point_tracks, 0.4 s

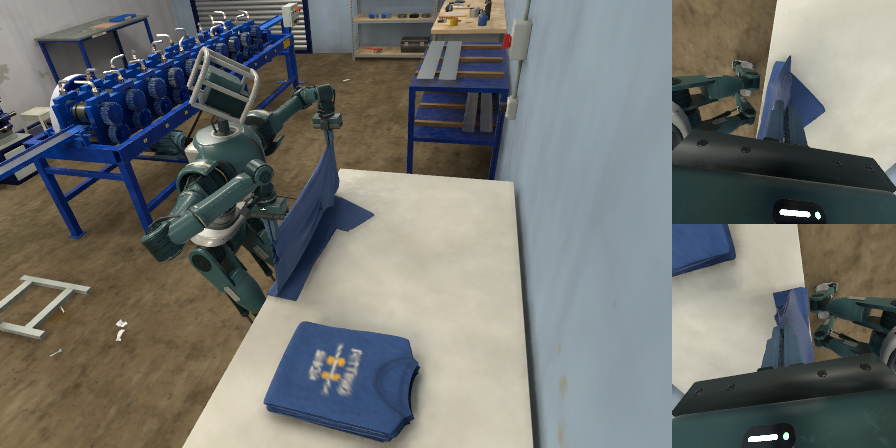R -185 32 1286, 10 82 57, -96 -8 28, 4. L -24 -328 1770, 10 81 58, 96 8 -28, 4. Base. Camera 1817, -7 -81 -58
0: (264.6, 199.5, 1.218)
1: (276.1, 234.2, 1.282)
2: (268.8, 233.5, 1.289)
10: (325.7, 114.4, 1.700)
11: (331.9, 142.5, 1.766)
12: (326.2, 142.4, 1.773)
base: (0.000, 0.000, 0.000)

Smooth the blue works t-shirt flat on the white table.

0: (266.0, 203.1, 1.224)
1: (276.9, 237.4, 1.290)
2: (270.5, 236.8, 1.296)
10: (319.7, 116.9, 1.713)
11: (325.5, 144.7, 1.780)
12: (320.8, 144.5, 1.786)
